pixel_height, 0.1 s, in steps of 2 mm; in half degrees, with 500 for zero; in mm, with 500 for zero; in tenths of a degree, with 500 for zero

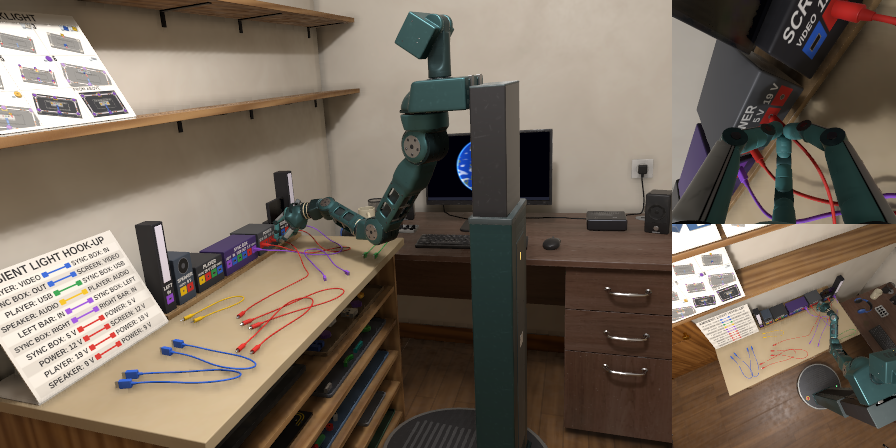R -262 546 2007, -66 71 27, 66 71 -26, 2, tips 0 -10 152, 7 4 149, -7 4 149. Base. Camera 1426, -2 25 97, 100 9 0

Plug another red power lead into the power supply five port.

R276237440500500500501t500496501i486492491m514493490 B500500500
